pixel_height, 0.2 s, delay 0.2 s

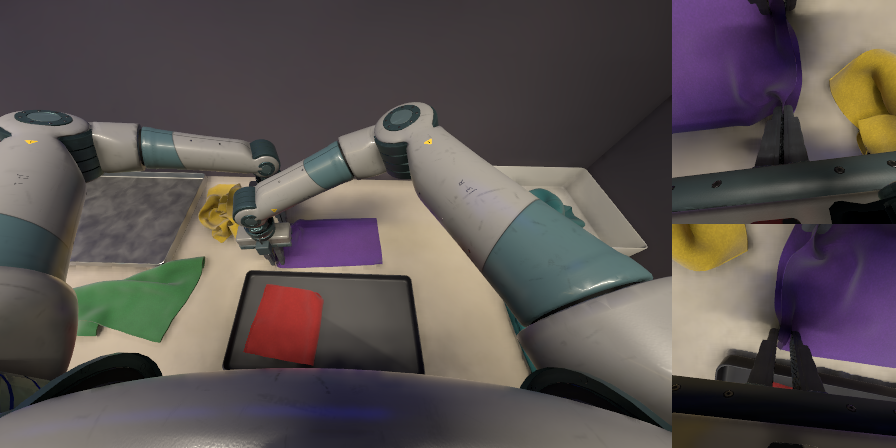R -176 663 321, 2 100 0, 100 -2 7, 18. L -174 647 457, 0 100 0, -100 0 -7, 2. Base. Camera 676, 0 83 57, 100 0 0

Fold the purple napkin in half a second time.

R280259010500500500490 L282219029500500500501 B500500500
